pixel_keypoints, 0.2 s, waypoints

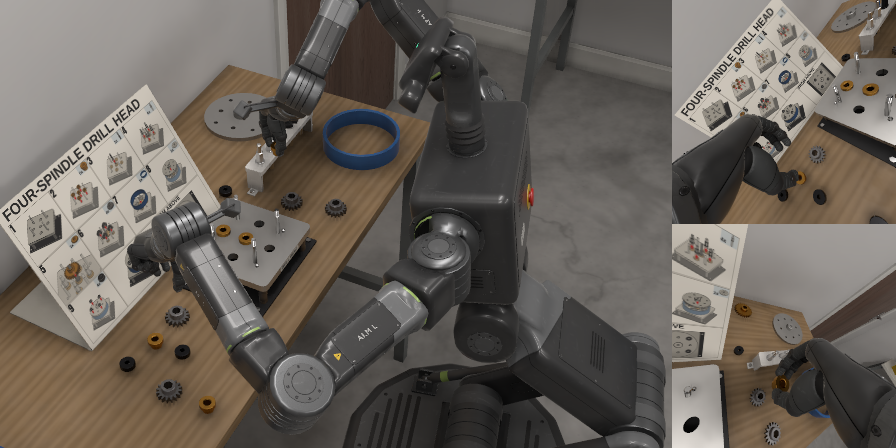R -116 -153 1942, 0 72 69, -39 -64 66, 19, tips 15 29 124, 23 61 125, 6 64 125, -10 43 56, -22 41 51. L -285 88 1719, 1 73 69, 62 53 -57, 37, tips 15 -21 125, 24 -73 126, 6 -73 126, -10 -40 66, -21 -39 59. Camera 1391, 0 -73 -68

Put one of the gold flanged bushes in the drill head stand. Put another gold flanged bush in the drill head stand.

R428327483432408486429397481t501520493i499494498m500487494r500499501l501499501 L314519501331612500315579502t500502500i500499500m500499500r500499499l500500500
